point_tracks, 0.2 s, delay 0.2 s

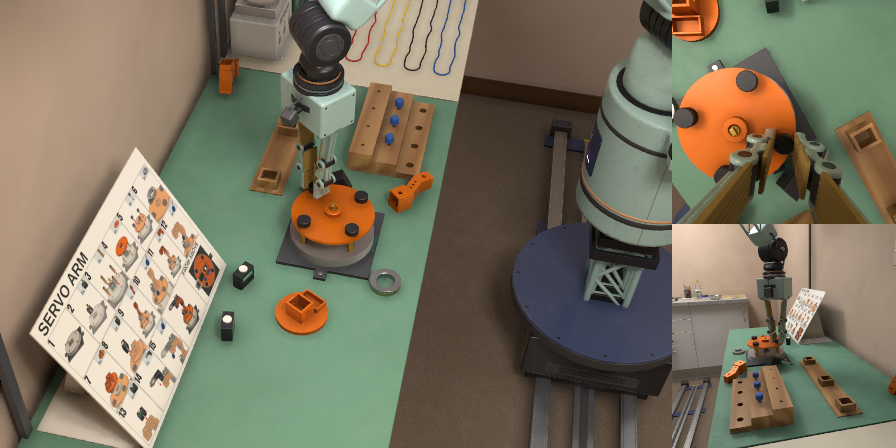R -40 -83 1832, -4 70 71, -64 -57 52, 24. Base. Camera 1339, 4 -71 -71
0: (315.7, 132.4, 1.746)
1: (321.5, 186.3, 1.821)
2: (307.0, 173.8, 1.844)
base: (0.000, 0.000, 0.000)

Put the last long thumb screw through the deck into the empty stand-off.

0: (315.4, 132.9, 1.747)
1: (313.6, 187.1, 1.819)
2: (312.9, 175.4, 1.843)
